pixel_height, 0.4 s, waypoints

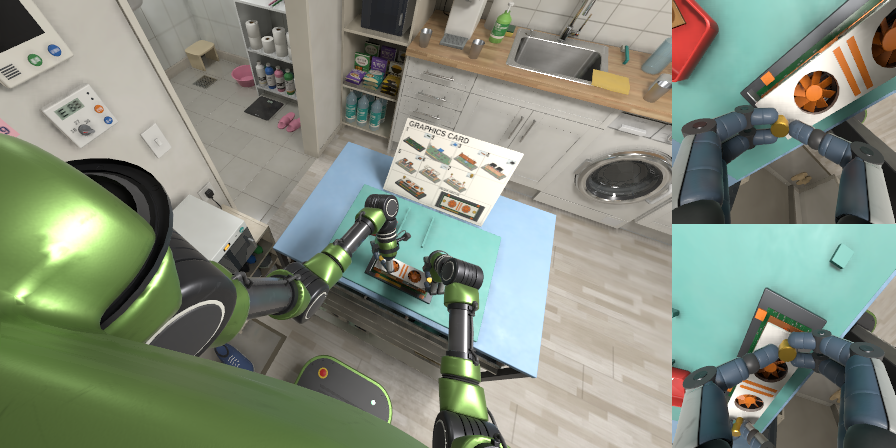R 301 873 322, -1 100 -1, 9 -1 -100, 9, tips 0 -13 129, 12 13 130, -12 13 131. L 154 873 394, 0 100 0, 33 0 -94, 9, tips 0 12 129, 12 -14 131, -12 -13 130. Base. Camera 948, 0 85 53, 100 0 0

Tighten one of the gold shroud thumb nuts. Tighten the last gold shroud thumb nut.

R426280075501416499506t500497499i500503499m500503499 L381259075500415501506t500503499i500497499m500497499 B500500500
